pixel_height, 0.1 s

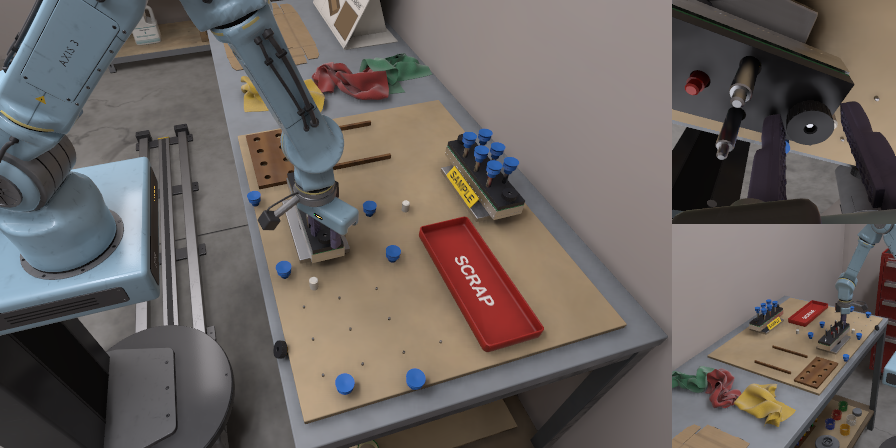R -43 591 540, 0 100 0, 76 0 -65, 36. Base. Camera 683, -1 73 69, 100 2 0

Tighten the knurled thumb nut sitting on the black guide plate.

R316232092500452500500 B500500500
